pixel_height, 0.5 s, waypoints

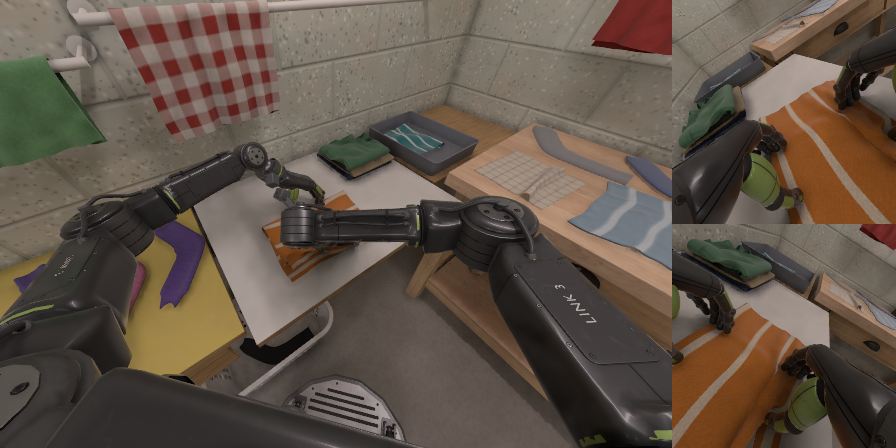R -5 483 367, -9 98 18, 80 -4 60, 65, tips 15 7 124, 21 87 125, 3 86 126, -13 87 122, -27 89 109. L -83 483 491, 12 98 -15, -88 4 -48, 65, tips 15 -7 124, 21 -87 125, 4 -87 125, -13 -87 122, -27 -89 109. Base. Head 12 48. Camera 501, 0 74 67, 100 0 0

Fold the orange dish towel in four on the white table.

R333242014500500500501t500501500i500500500m501501500r500501500l500500500 L308211011500500500499t500500500i500499500m500501500r500500500l500500500 B500500500
